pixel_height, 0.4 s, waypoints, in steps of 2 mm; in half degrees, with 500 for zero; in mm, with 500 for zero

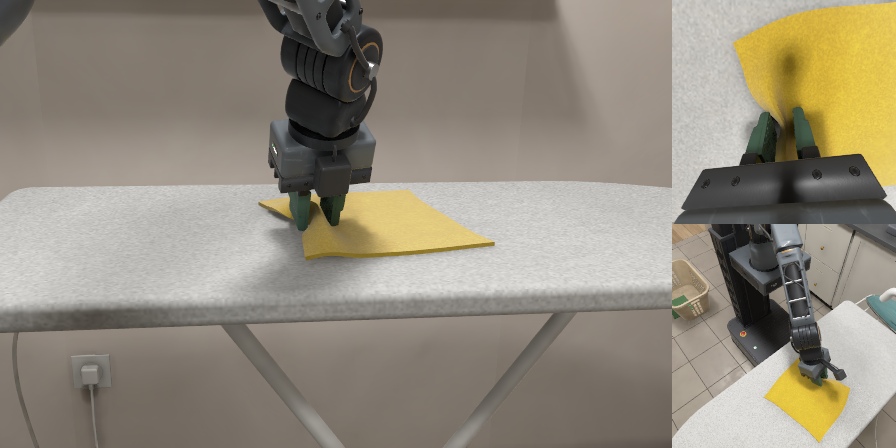R -19 222 746, -9 91 41, 94 -6 32, 24. Camera 1123, 1 30 95, 100 -2 0

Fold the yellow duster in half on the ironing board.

R313205452500500500484
